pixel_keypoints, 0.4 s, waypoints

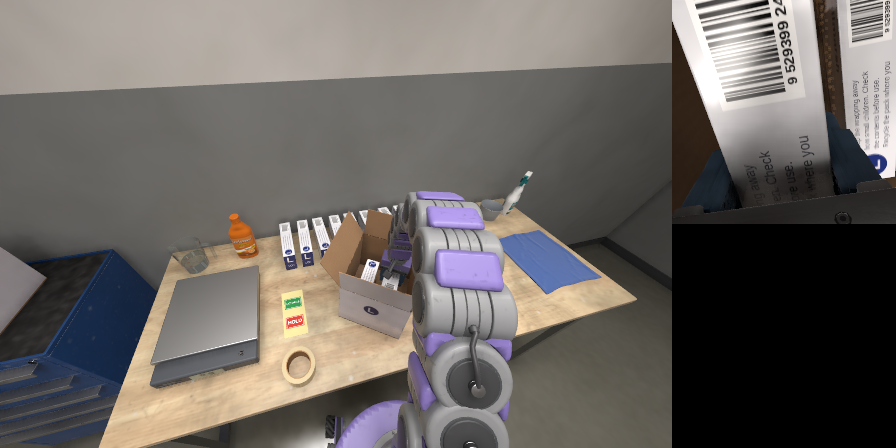R 205 204 834, 0 74 67, -93 -25 28, 57. Base. Head 3 42. Camera 880, 0 -74 -68

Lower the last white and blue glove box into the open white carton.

R557571564559601560543593555 B500500500 E500500
